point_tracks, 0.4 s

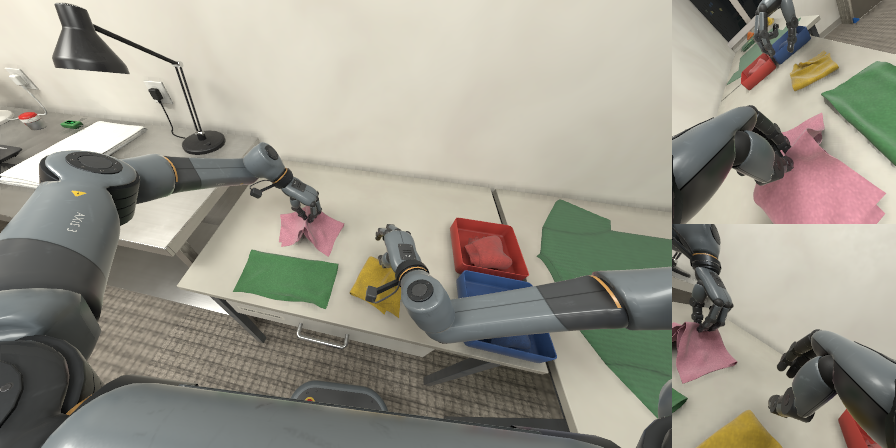R 121 62 597, -14 16 98, 6 -98 17, 36, tips 16 20 123, 26 73 125, 6 73 125, -13 40 66. L -93 -22 733, 1 64 76, -98 -13 12, 0, tips 17 -41 122, 24 -57 124, 6 -55 123, -14 -42 56. Base. Head 6 50. Camera 1422, 0 -64 -77
0: (399.9, 243.5, 0.480)
1: (380.6, 257.5, 0.592)
2: (381.2, 236.0, 0.602)
3: (0.016, 0.020, 0.123)
4: (0.026, 0.073, 0.125)
5: (0.006, 0.073, 0.125)
6: (-0.013, 0.040, 0.066)
10: (301.5, 187.9, 0.641)
11: (303.1, 215.9, 0.734)
12: (309.1, 216.7, 0.732)
13: (0.017, -0.041, 0.122)
14: (0.024, -0.057, 0.124)
15: (0.006, -0.055, 0.123)
16: (-0.014, -0.042, 0.056)
base: (0.000, 0.000, 0.000)
head: (0.104, 0.874)

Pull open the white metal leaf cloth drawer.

0: (399.9, 243.5, 0.479)
1: (380.6, 257.6, 0.592)
2: (381.3, 236.1, 0.601)
10: (300.2, 178.8, 0.616)
11: (302.0, 209.0, 0.709)
12: (308.2, 209.8, 0.706)
13: (0.021, -0.065, 0.111)
14: (0.023, -0.044, 0.119)
15: (0.006, -0.045, 0.118)
16: (-0.013, -0.042, 0.056)
